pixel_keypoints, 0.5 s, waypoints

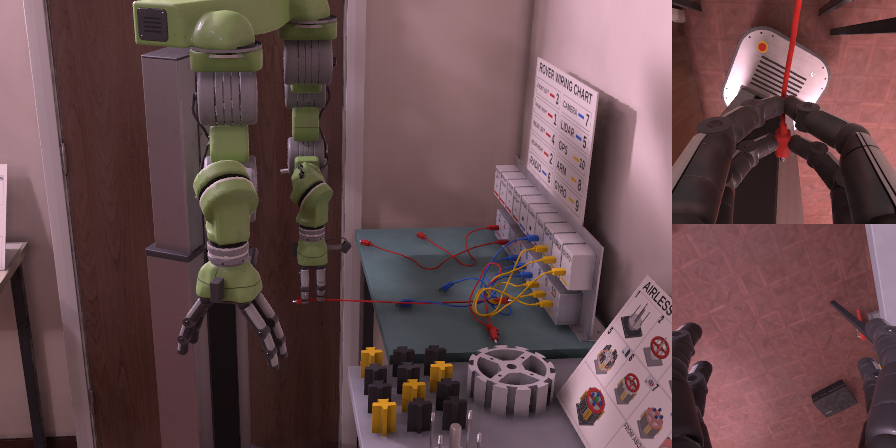R -159 190 1301, -1 93 37, 96 12 -27, 126, tips 18 -74 147, 18 74 147, -18 74 147, -18 -74 147. L -56 168 1993, -1 93 37, 9 37 -93, 0, tips 19 5 148, 18 -6 148, -18 -12 147, -18 11 147. Base. Camera 918, 1 -93 -37

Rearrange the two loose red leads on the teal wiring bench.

R393578500353673500441695500 L482536496483609495481602498t500467477i500543466m500544468r500456468 B500500500
